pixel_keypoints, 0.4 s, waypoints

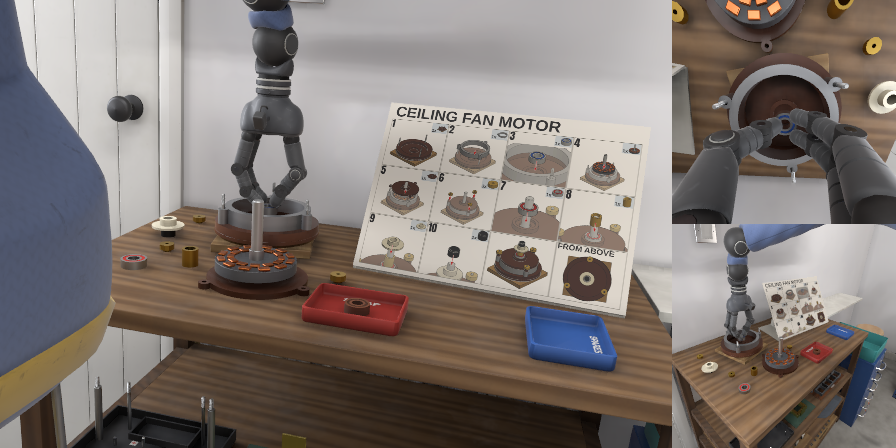R -120 -51 1149, -7 96 27, -97 -13 22, 9, tips 0 -14 177, 15 17 178, -15 19 178. Base. Camera 350, 7 -96 -26

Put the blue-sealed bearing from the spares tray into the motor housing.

R435369501437470502427468500t500510496i500492497m500492497 B500500500
